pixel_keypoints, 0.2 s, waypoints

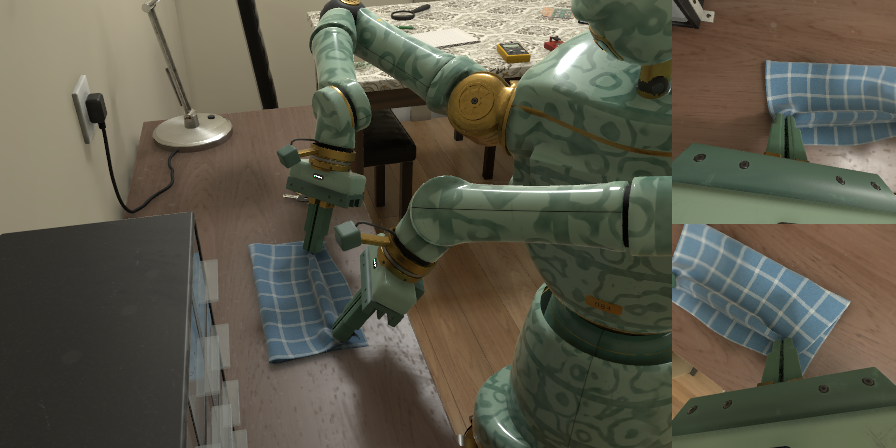R -35 30 997, -21 95 21, -82 -29 50, 2. L 10 133 833, -54 70 46, 1 -54 84, 2. Camera 1388, -4 -84 -54

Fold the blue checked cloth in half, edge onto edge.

R477389474467509474456502474 L545533467490624467491638471
